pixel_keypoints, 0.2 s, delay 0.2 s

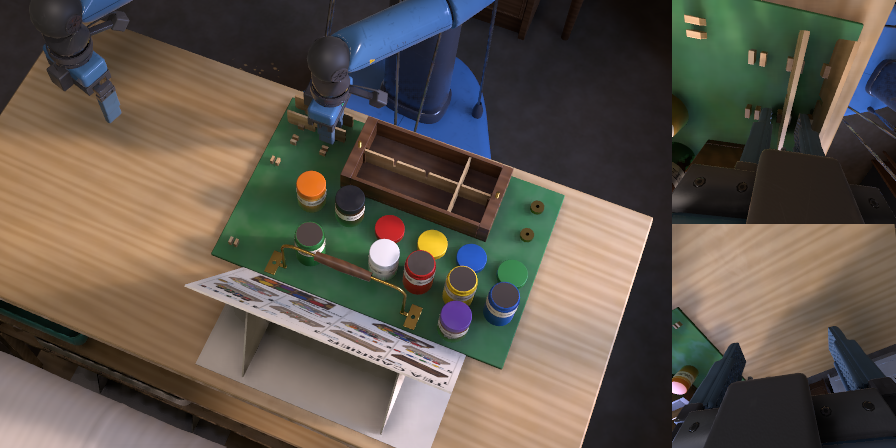R -409 -214 1633, 0 43 90, -76 -59 28, 94. L -10 -178 1832, 0 43 90, 39 -83 40, 27. Base. Camera 1614, 0 -43 -90

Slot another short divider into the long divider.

R238245500 L493304500496351497492363503 B500500500
